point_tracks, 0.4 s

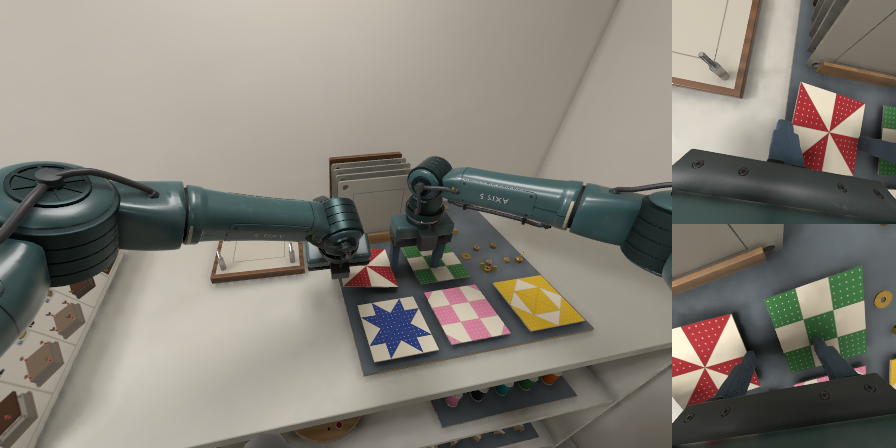R 169 85 639, 3 79 62, 99 -9 7, 79. L 1 93 617, -1 45 89, 99 -10 7, 0. Base. Head -12 38. Camera 494, 0 -79 -61
0: (421.6, 218.0, 0.565)
1: (390.8, 264.7, 0.636)
2: (435.6, 260.0, 0.642)
10: (336.7, 245.7, 0.510)
11: (340.4, 267.3, 0.617)
12: (330.9, 268.4, 0.616)
base: (0.000, 0.000, 0.000)
head: (-0.201, 0.660)

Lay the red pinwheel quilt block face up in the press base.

0: (425.9, 217.7, 0.563)
1: (393.7, 264.4, 0.633)
2: (438.8, 260.0, 0.641)
10: (344.0, 246.1, 0.509)
11: (347.0, 267.6, 0.617)
12: (337.4, 268.8, 0.616)
head: (-0.200, 0.659)
